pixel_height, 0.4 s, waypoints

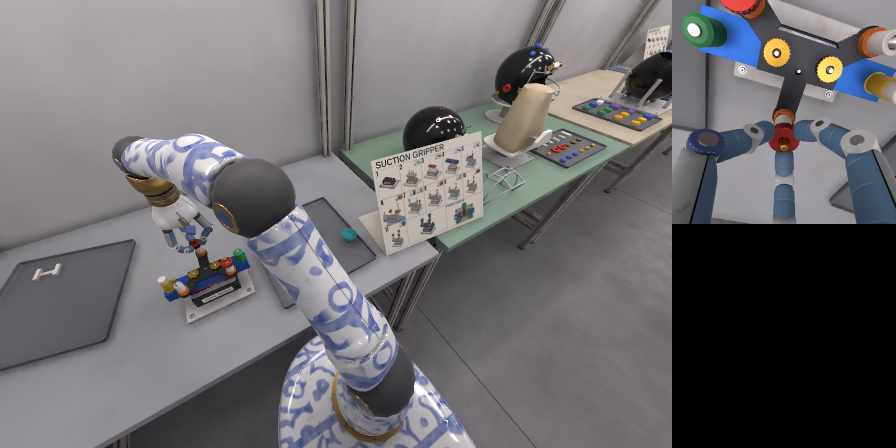R -368 505 407, -1 100 0, -96 -1 -28, 20, tips 0 -18 145, 16 9 145, -15 9 145. Base. Head -30 47. Camera 656, 0 73 68, 100 0 0

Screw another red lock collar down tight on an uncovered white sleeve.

R193241150500603499485t500504498i491496496m508496497
